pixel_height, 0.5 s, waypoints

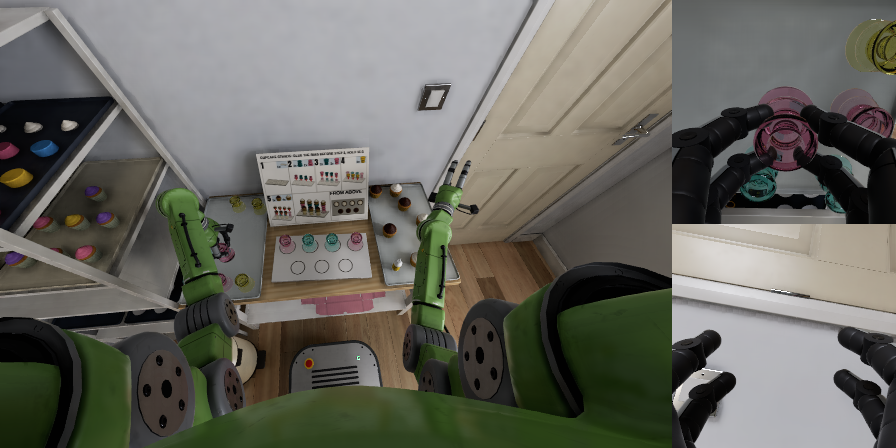R 409 543 546, 51 -5 86, 19 98 -6, 85, tips 18 -54 147, 18 48 147, -18 48 147, -18 -47 147. L -400 701 354, 1 100 0, 9 0 -100, 18, tips 19 19 146, 18 -15 146, -18 -15 146, -18 17 146. Base. Camera 812, 0 84 55, 100 0 0

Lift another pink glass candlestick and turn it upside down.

R432163284502464481482t500509500i500485499m500485499r500513499 L234241152502500469485t500490496i500521491m500516493r500480492 B500500500
